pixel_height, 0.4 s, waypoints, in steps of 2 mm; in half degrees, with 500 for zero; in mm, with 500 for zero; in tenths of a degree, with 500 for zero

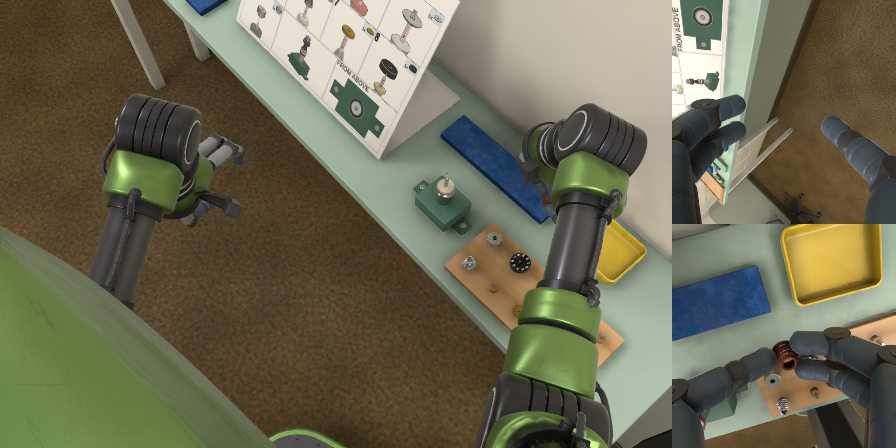R 259 884 466, 17 99 -4, 50 -12 -86, 10, tips 0 -14 129, 12 13 130, -12 14 131. L -213 821 481, 20 82 53, -48 56 -68, 60, tips 0 39 146, 12 -38 146, -12 -38 146. Base. Camera 1867, -5 89 44, 100 6 0

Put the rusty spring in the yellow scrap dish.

R603229470505501491490t500502499i500499500m500495497 L219179523500500500501t500501500i500498500m500498500 B500500500
